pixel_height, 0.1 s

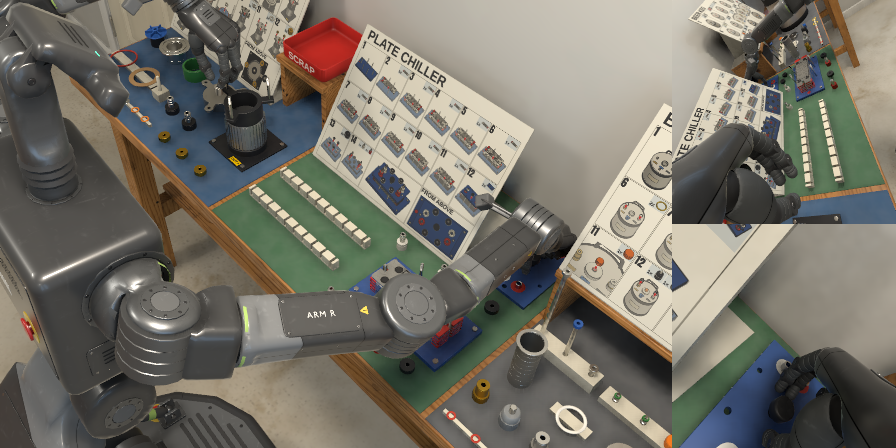R 371 1080 877, 0 100 0, 64 0 77, 40, tips 15 19 124, 24 74 125, 6 74 125, -10 41 66, -21 39 59. L -217 839 1111, 0 100 0, -87 0 49, 14, tips 15 -32 124, 24 -61 126, 6 -61 125, -10 -40 66, -22 -40 59. Base. Camera 1103, 0 75 67, 100 0 0

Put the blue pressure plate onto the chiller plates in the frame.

R533259019500500500499t500502500i500498500m500497500r500500500l500500500 L216076264t500500500i500500500m500501500r500500500l500500500 B500500500
